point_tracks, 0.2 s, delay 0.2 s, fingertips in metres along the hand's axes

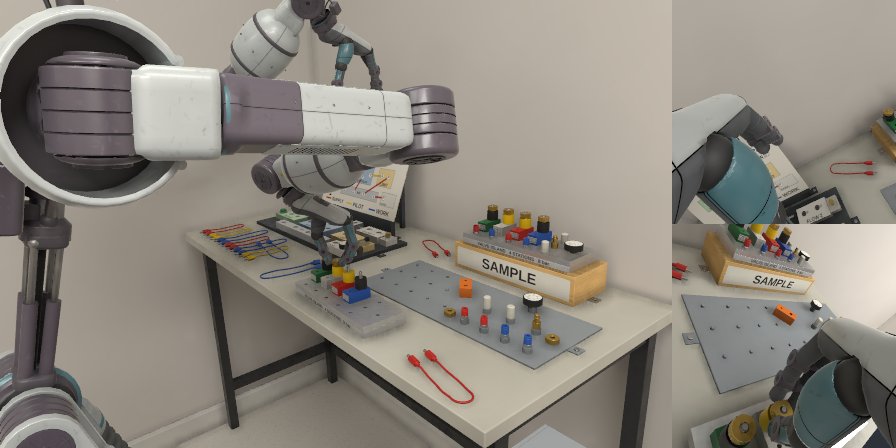R 1 80 1214, 12 95 28, 95 -3 -30, 15, tips 22 39 153, 34 74 155, 9 76 154. L 54 -348 1306, 7 95 29, -78 23 -58, 119, tips 22 14 152, 30 -130 154, 6 -130 154. Camera 1372, -7 -96 -29
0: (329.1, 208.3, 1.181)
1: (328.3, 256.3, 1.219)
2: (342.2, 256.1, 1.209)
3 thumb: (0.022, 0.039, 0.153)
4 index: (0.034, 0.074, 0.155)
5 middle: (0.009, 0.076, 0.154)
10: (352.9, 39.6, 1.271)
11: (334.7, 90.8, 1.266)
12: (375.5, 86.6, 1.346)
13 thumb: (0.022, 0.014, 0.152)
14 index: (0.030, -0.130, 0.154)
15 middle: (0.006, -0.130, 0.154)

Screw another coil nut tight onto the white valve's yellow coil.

0: (331.5, 207.3, 1.187)
1: (334.5, 255.0, 1.223)
2: (337.6, 257.0, 1.204)
3 thumb: (0.022, 0.048, 0.151)
4 index: (0.033, 0.069, 0.153)
5 middle: (0.009, 0.072, 0.152)
10: (352.7, 39.9, 1.272)
11: (334.4, 91.1, 1.266)
12: (375.3, 86.9, 1.346)
